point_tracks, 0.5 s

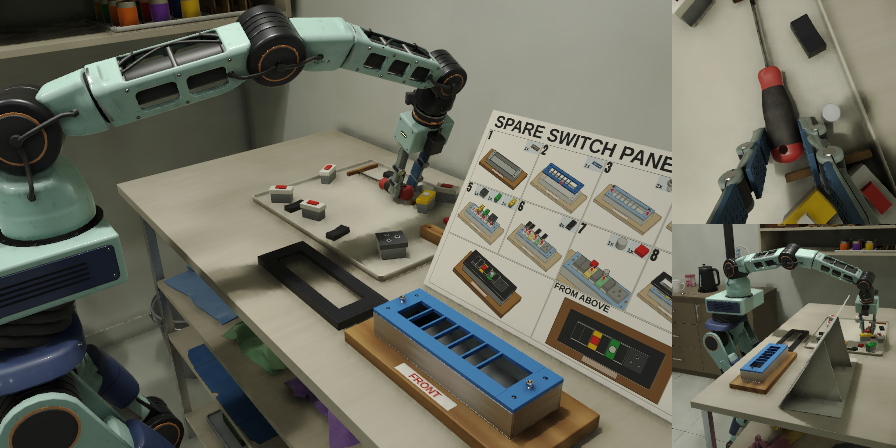R 145 -84 1318, -17 66 73, 85 -27 44, 33. Base. Camera 545, -6 -90 -44
0: (418.1, 140.8, 1.231)
1: (393.0, 186.7, 1.307)
2: (413.0, 180.7, 1.330)
base: (0.000, 0.000, 0.000)

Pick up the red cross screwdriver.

0: (415.9, 126.3, 1.224)
1: (394.5, 174.9, 1.298)
2: (410.9, 170.1, 1.317)
